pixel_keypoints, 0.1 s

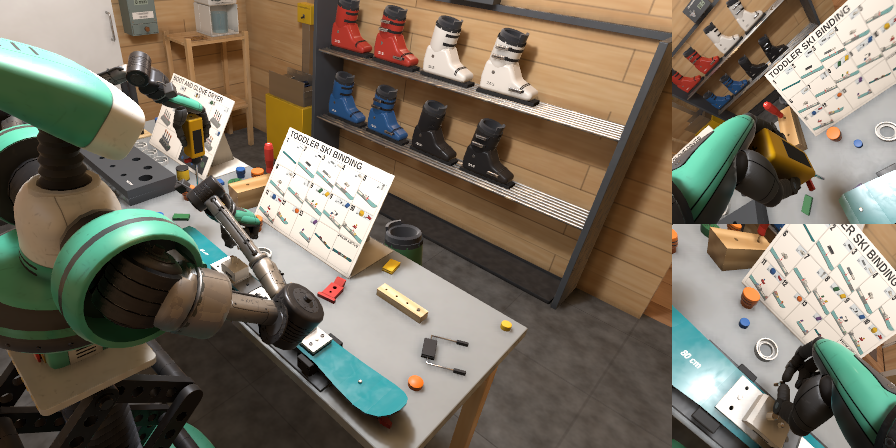R -246 54 1170, -9 85 52, 56 -39 73, 0, tips 17 39 107, 19 58 107, 7 44 67, -10 41 60, -21 40 54. L -374 -222 1219, -6 83 56, -71 36 -61, 36, tips 15 -21 125, 21 -72 125, 4 -71 125, -12 -63 121, -28 -68 109. Base. Camera 817, 5 -83 -55

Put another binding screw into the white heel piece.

R394474509392538509398533508t500502499i500499499m500500500r500500500l500500500 L352304499350374503364370496t504464487i500523492m500513495r500500500l500500500 B500500500
